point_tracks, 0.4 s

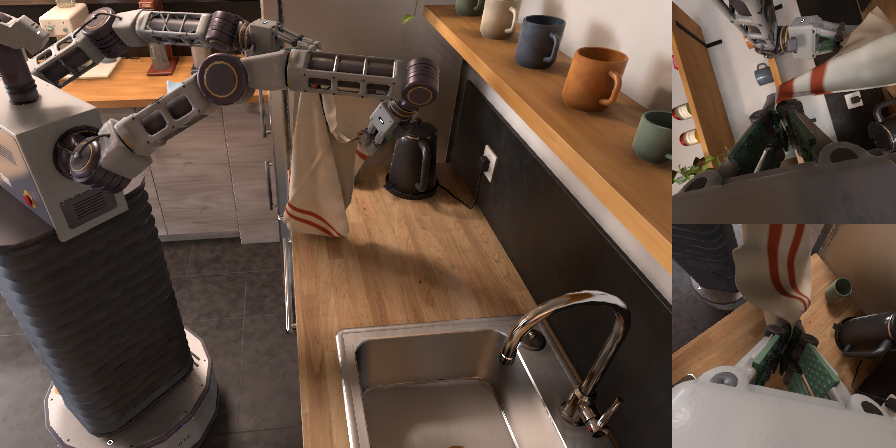R 85 -197 1167, -38 40 84, 75 -40 53, 2. L -59 -412 1130, 94 26 -21, -8 78 62, 2. Camera 898, 1 -79 -61
0: (393.5, 113.4, 1.067)
1: (366.6, 143.8, 1.161)
2: (372.9, 141.0, 1.173)
10: (263.6, 39.1, 1.155)
11: (309.7, 52.8, 1.137)
12: (310.1, 43.7, 1.123)

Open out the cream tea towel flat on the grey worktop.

0: (395.4, 91.6, 1.007)
1: (377.5, 135.6, 1.095)
2: (383.4, 132.6, 1.105)
10: (262.0, 45.7, 1.151)
11: (306.7, 60.3, 1.125)
12: (307.0, 51.8, 1.113)
